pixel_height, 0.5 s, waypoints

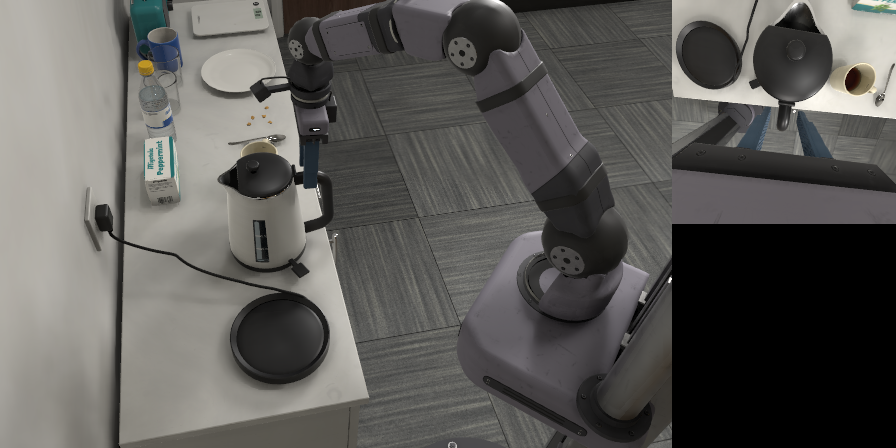R -44 811 857, -4 100 -1, -16 0 99, 49. Camera 1007, 1 75 67, 100 -1 0

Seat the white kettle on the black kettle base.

R304204104500500500489
